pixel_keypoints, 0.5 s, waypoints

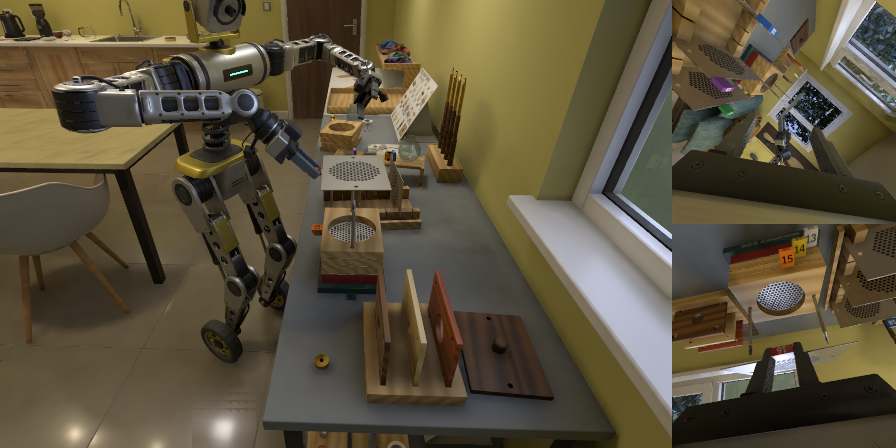R -51 -127 864, 71 60 37, 0 -52 85, 26. L 102 -379 1190, -4 78 -62, 45 -55 -71, 75. Base. Camera 653, 0 -84 -55

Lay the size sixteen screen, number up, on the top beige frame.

R438379515477433528478427502 L530293500 B500500500
